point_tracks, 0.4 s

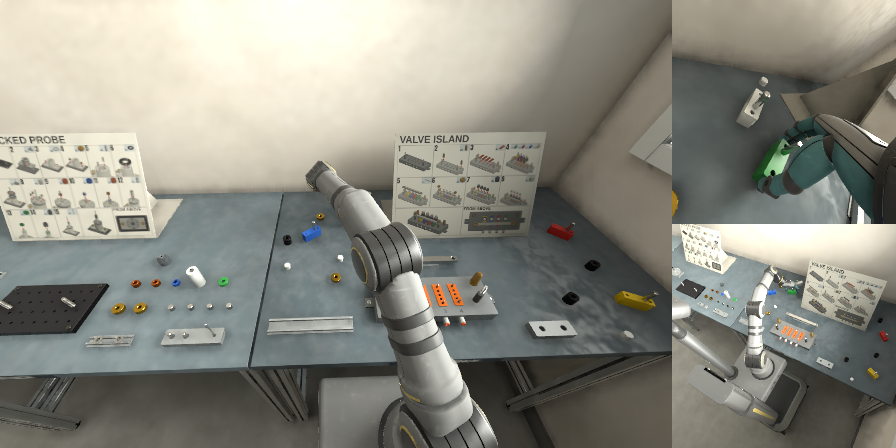R 53 -22 781, 0 72 70, 91 -29 31, 53, tips 13 6 105, 18 72 105, 3 72 106. Base. Camera 551, 0 -72 -70
0: (353.9, 185.1, 0.697)
1: (341.5, 219.3, 0.769)
2: (361.7, 212.8, 0.792)
3: (0.013, 0.006, 0.105)
4: (0.018, 0.072, 0.105)
5: (0.003, 0.072, 0.106)
base: (0.000, 0.000, 0.000)

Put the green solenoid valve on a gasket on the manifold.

0: (353.8, 183.2, 0.690)
1: (343.7, 217.3, 0.765)
2: (359.4, 212.1, 0.783)
3: (0.014, 0.020, 0.104)
4: (0.018, 0.062, 0.105)
5: (0.003, 0.065, 0.104)
